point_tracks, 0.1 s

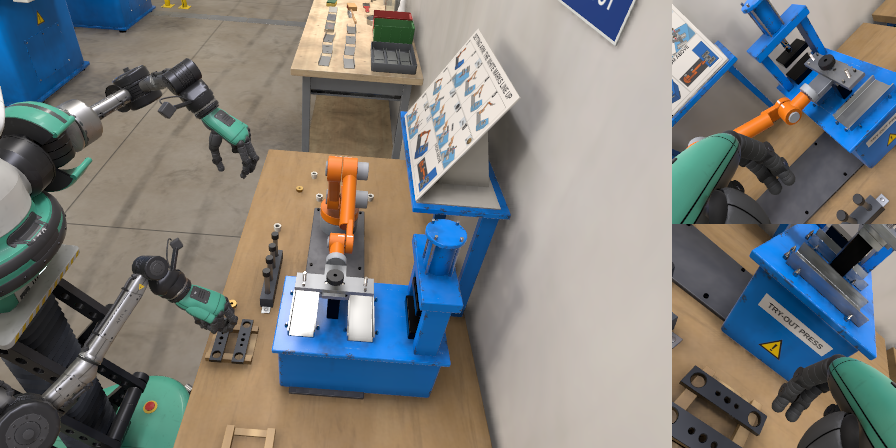R -283 234 1047, -6 76 64, 100 7 2, 36, tips 15 22 124, 24 73 125, 6 73 125, -10 40 67, -22 39 60. L -238 -128 1038, -7 76 64, -97 -21 15, 43, tips 15 -18 124, 24 -76 126, 6 -76 125, -10 -41 66, -21 -40 59. Base. Camera 1005, 6 -76 -64
0: (207.2, 289.0, 0.970)
1: (201.4, 322.6, 1.047)
2: (225.5, 324.1, 1.047)
3: (0.015, 0.022, 0.124)
4: (0.024, 0.073, 0.125)
5: (0.006, 0.073, 0.125)
6: (-0.010, 0.040, 0.067)
7: (-0.022, 0.039, 0.060)
10: (227.4, 120.4, 0.961)
11: (219.3, 165.0, 1.043)
12: (244.6, 170.3, 1.033)
13: (0.015, -0.018, 0.124)
14: (0.024, -0.076, 0.126)
15: (0.006, -0.076, 0.125)
16: (-0.010, -0.041, 0.066)
17: (-0.021, -0.040, 0.059)
base: (0.000, 0.000, 0.000)

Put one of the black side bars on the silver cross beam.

0: (211.9, 287.0, 1.014)
1: (206.1, 319.3, 1.091)
2: (229.1, 321.1, 1.091)
6: (-0.010, 0.040, 0.066)
7: (-0.021, 0.038, 0.059)
10: (227.5, 120.4, 0.961)
11: (219.3, 165.0, 1.043)
12: (244.6, 170.3, 1.033)
